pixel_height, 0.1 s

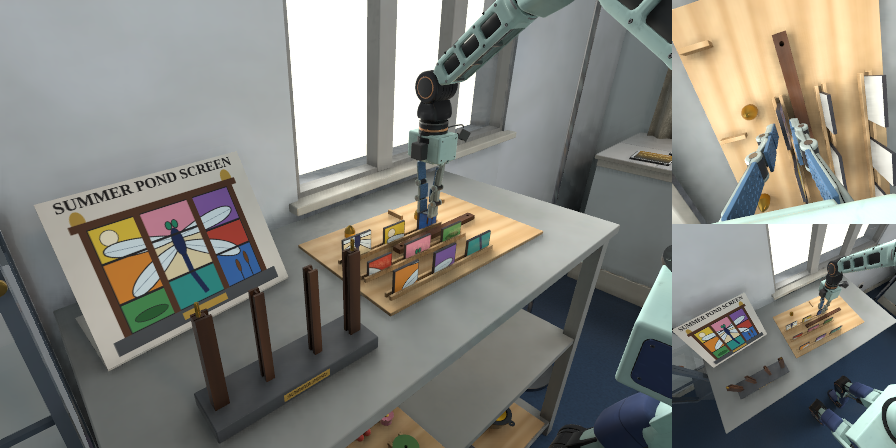R 208 434 926, 0 100 -1, 59 -1 -81, 22. Base. Camera 504, -1 46 89, 100 3 0

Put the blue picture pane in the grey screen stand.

R426206068501500500478 B500500500
